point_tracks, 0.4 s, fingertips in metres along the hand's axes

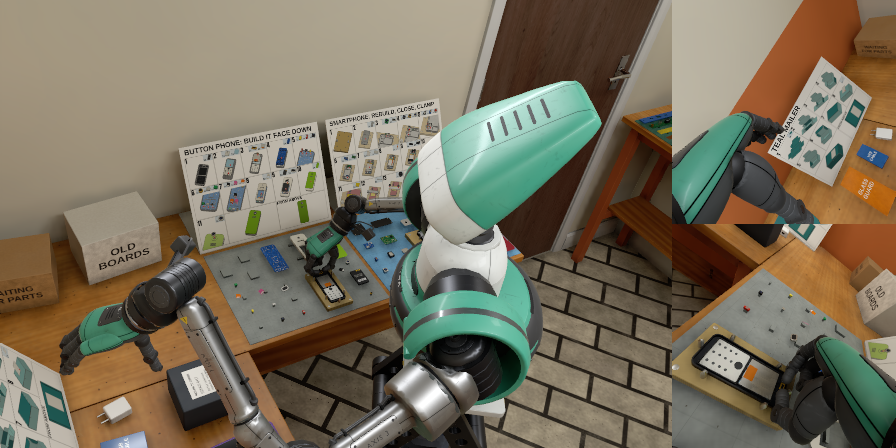R -45 137 1782, -8 81 57, -87 22 -43, 1, tips 18 34 106, 18 57 108, 7 43 67, -10 41 60, -22 41 54. L -326 201 960, -10 76 64, 99 13 0, 96, tips 15 12 123, 21 -106 124, 4 -106 125, -13 -107 122, -28 -104 102. Base. Camera 2098, 11 -76 -64
0: (321.8, 237.9, 1.713)
1: (322.0, 271.8, 1.786)
2: (315.3, 273.7, 1.777)
3 thumb: (0.018, 0.034, 0.106)
4 index: (0.018, 0.057, 0.108)
5 middle: (0.007, 0.043, 0.067)
6 ring: (-0.010, 0.041, 0.060)
7 little: (-0.022, 0.041, 0.054)
10: (105.3, 303.8, 0.883)
11: (154.1, 363.7, 0.960)
12: (76.6, 353.2, 0.960)
13 thumb: (0.015, 0.012, 0.123)
14 index: (0.021, -0.106, 0.124)
15 middle: (0.004, -0.106, 0.125)
16 ring: (-0.013, -0.107, 0.122)
17 little: (-0.028, -0.104, 0.102)
base: (0.000, 0.000, 0.000)

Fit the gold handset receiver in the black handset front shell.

0: (321.7, 238.7, 1.714)
1: (321.8, 272.6, 1.788)
2: (315.3, 274.5, 1.779)
3 thumb: (0.017, 0.037, 0.105)
4 index: (0.019, 0.055, 0.107)
5 middle: (0.006, 0.043, 0.067)
7 little: (-0.021, 0.041, 0.054)
10: (105.3, 303.8, 0.883)
11: (154.1, 363.7, 0.960)
12: (76.7, 353.3, 0.960)
